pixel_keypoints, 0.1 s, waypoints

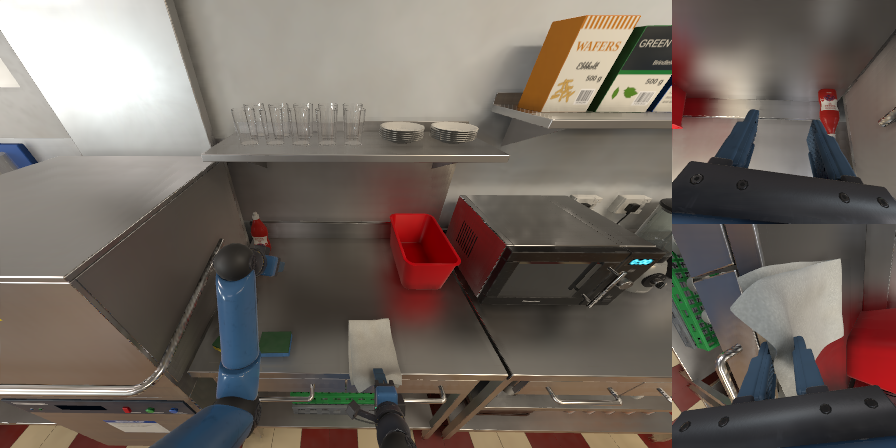R 126 457 664, 1 -1 100, 0 -100 -1, 24. L -195 121 668, 3 20 98, -98 -16 7, 57. Camera 771, 0 -82 -58

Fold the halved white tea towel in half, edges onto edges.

R550780499541737499541720499 L419557501422556501446562501
